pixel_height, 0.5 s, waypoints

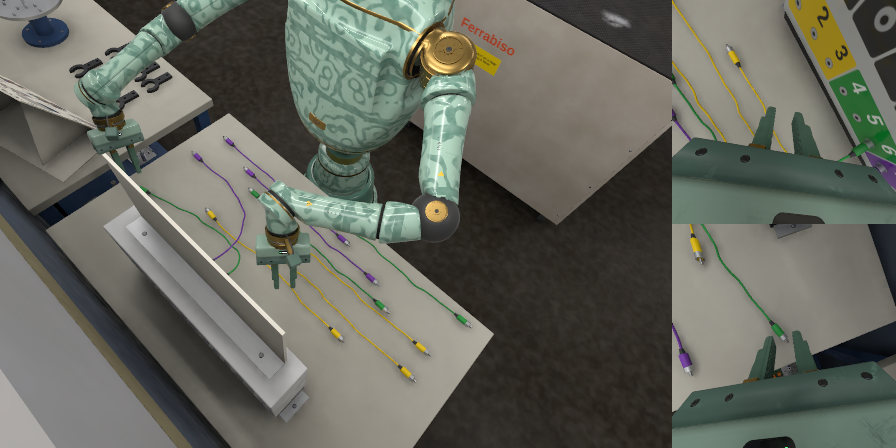R -455 905 641, 14 90 -41, -78 -15 -61, 25. L -36 868 334, 4 91 -42, -100 0 -9, 24. Base. Camera 982, 8 87 49, 100 -9 0

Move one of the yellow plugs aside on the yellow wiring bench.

R129169077 L325314088500435499500 B500500500
